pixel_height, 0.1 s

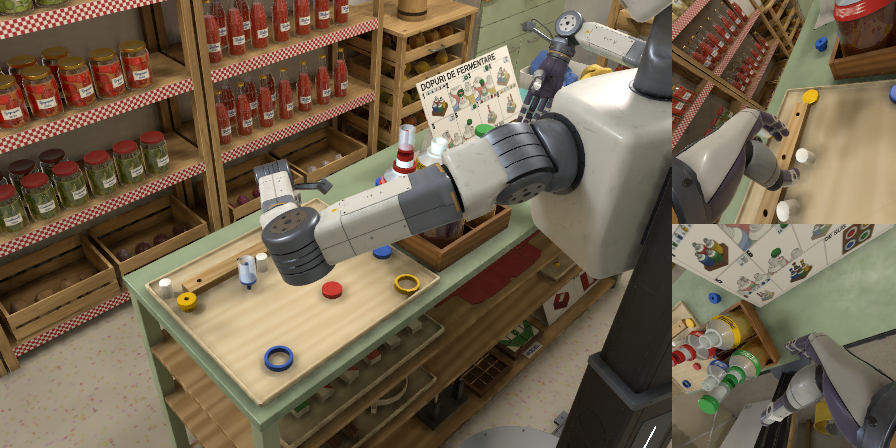R 489 693 1407, -48 34 -81, -1 92 39, 96, tips 15 -12 123, 21 106 124, 4 106 125, -13 107 122, -28 104 102. L -102 868 1140, 0 100 1, -6 1 -100, 52, tips 15 -13 124, 24 -81 126, 7 -80 125, -10 -40 66, -22 -39 59. Base. Camera 963, 0 61 80, 100 0 0

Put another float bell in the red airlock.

R527105269 L292229077500500500501t500500500i500500500r500500500l500500499 B500500500
